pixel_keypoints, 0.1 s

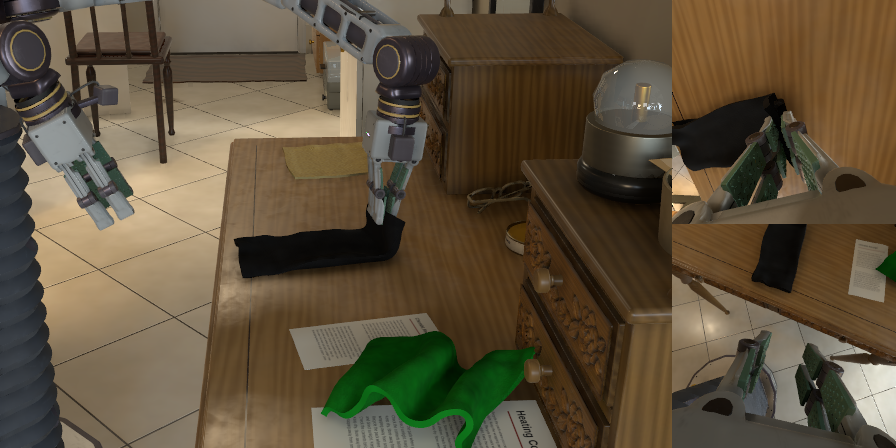R -300 -31 1244, 40 75 53, 21 49 -85, 44. L 71 -25 1438, -13 92 37, 96 3 26, 7. Camera 627, 0 -91 -41

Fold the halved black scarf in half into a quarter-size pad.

R225356500 L552359498547471498534470498
